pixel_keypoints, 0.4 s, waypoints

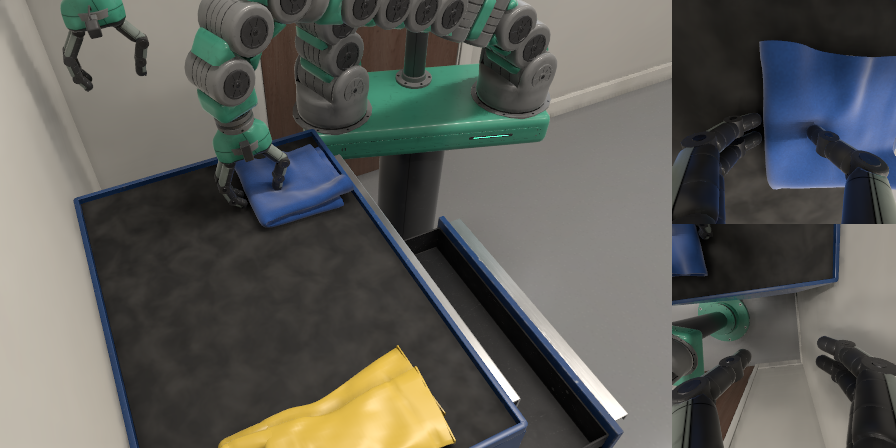R -376 -255 1019, 2 69 72, -94 26 -23, 72, tips 0 -45 145, 12 44 146, -12 44 147. L -136 -59 1048, 13 66 74, 93 -35 14, 49, tips 0 34 145, 12 -33 146, -12 -33 146. Camera 1689, -2 -70 -72

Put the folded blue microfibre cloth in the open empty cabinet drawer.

R256173500t500500500i500500500m500500500 L405370502438440501406458502t500495500i500505500m500505500
